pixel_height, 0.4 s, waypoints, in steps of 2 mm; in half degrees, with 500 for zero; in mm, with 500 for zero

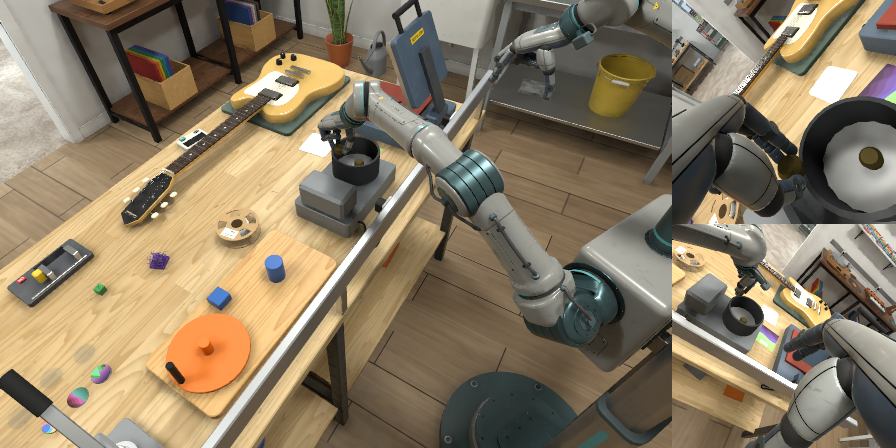R 358 502 807, 0 100 0, -78 0 63, 93, tips 15 -10 122, 24 103 119, 6 105 123, -8 32 79, -18 32 70. L -19 735 916, -3 100 -3, 68 0 -73, 20, tips 15 -28 122, 23 -62 123, 6 -64 123, -8 -29 64, -17 -31 57. Camera 1782, -3 75 66, 100 4 0

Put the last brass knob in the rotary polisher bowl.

R518084640t500500500i500500500m500500500r500500500l500500500 L356139520499501501486t501487496i499506499m500506498r500500499l500500501
